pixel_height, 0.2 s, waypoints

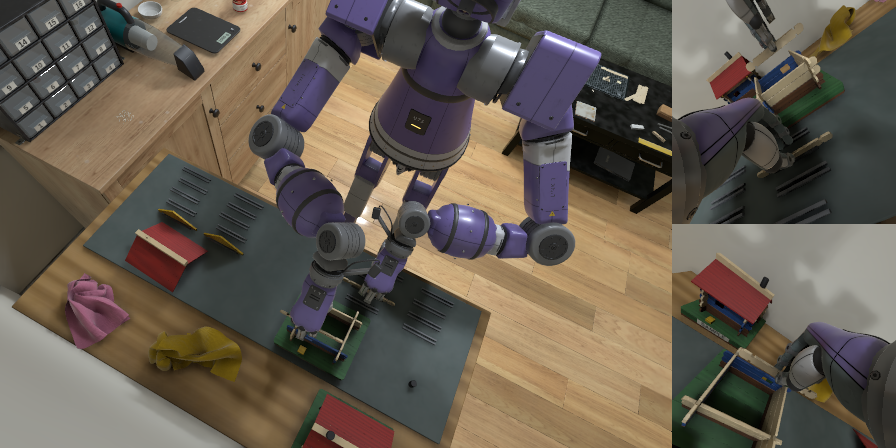R 38 827 191, -3 100 -6, -44 -7 -89, 0, tips 15 39 124, 24 53 126, 6 54 126, -10 42 56. L 183 925 311, -4 100 -7, 45 8 89, 14, tips 15 -33 124, 24 -61 125, 6 -61 125, -10 -40 66. Base. Camera 970, 9 88 46, 99 -11 0

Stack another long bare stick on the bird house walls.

R317336134499500500500t501513496i498492497m500494497r500499500 L368287045500500500501t500500500i500499500m499500500r500500500
